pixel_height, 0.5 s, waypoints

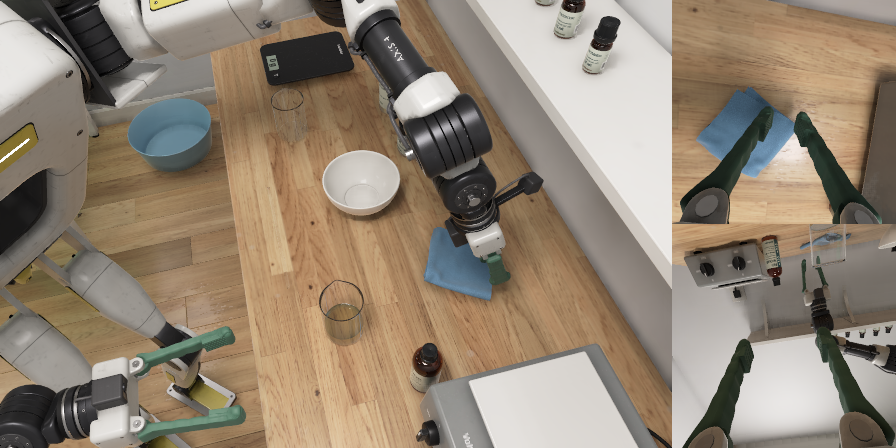R -178 637 241, 97 2 24, -24 0 97, 90. L 218 764 469, 35 94 2, 18 -5 -98, 30. Camera 828, -5 80 60, 100 6 0

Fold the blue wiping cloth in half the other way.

R227374191 L490275058512560506500
